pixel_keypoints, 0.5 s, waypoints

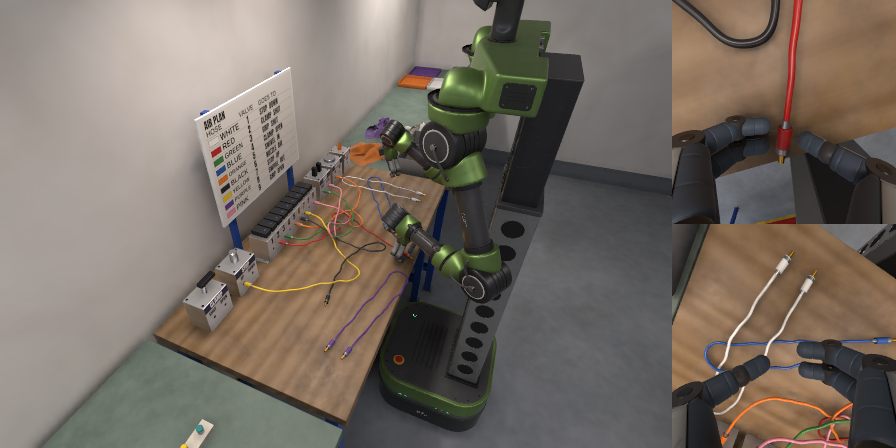R 244 -219 1623, 20 75 63, 19 60 -78, 26, tips 0 -22 129, 12 21 130, -12 21 130. L 259 119 1402, 5 77 64, 75 -45 49, 26, tips 0 22 129, 12 -21 130, -12 -21 130. Base. Camera 969, -3 -78 -62

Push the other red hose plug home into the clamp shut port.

R552386500t500500500i500500500m500500500 L572511500572544498566551502t500494501i500505500m500505500 B500500500
